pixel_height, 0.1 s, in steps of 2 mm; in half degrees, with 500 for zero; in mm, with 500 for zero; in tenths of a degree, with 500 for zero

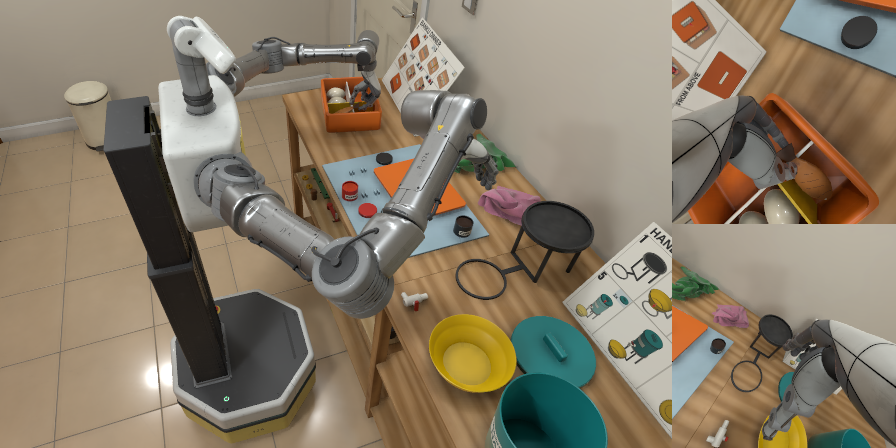R 263 678 776, 0 100 0, 96 0 28, 104, tips 9 -10 133, 25 112 135, 7 113 135, -11 113 131. L 85 982 1569, -56 82 5, -82 -57 7, 12, tips 15 -30 134, 16 -70 135, 7 -47 80, -11 -44 71. Base. Camera 1919, 0 72 69, 100 0 0

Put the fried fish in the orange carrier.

R456182621500500500500 L356104468500500500495t500496500i500504500m500500499r500500500 B500500500
